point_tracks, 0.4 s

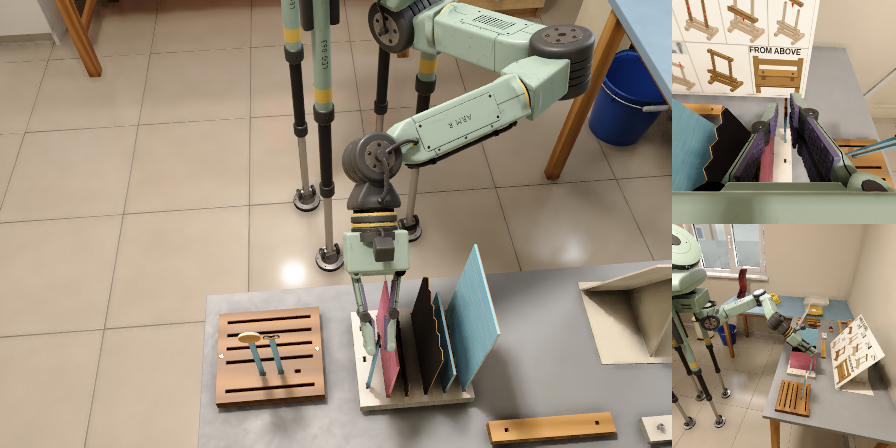R 59 157 797, 5 100 1, -100 5 -8, 14. Base. Camera 924, -1 -58 -81
0: (374.4, 250.1, 0.796)
1: (390.8, 336.9, 0.798)
2: (365.9, 338.4, 0.796)
base: (0.000, 0.000, 0.000)

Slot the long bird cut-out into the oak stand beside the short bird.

0: (372.1, 250.0, 0.796)
1: (383.3, 337.1, 0.798)
2: (368.8, 338.0, 0.797)
